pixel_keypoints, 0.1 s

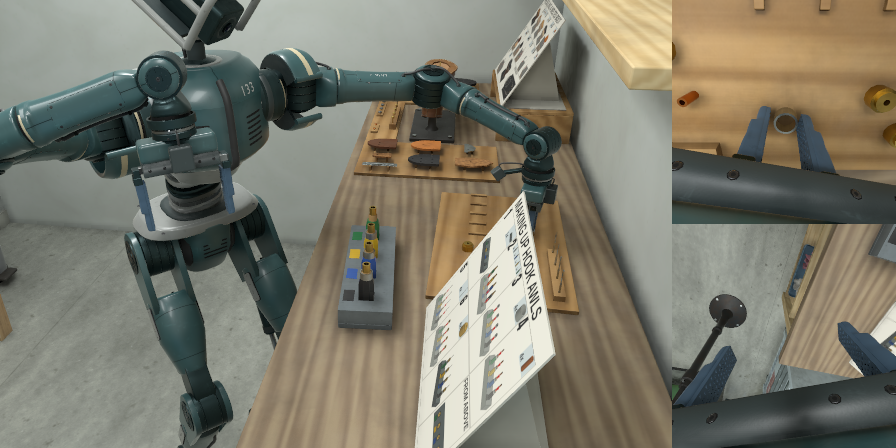R -221 -17 968, 10 92 38, 93 -22 29, 110. L 440 11 1446, 2 87 49, 42 -45 79, 30. Base. Camera 1565, -2 -87 -48

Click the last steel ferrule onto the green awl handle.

L698434500692501495690510505 B500500500
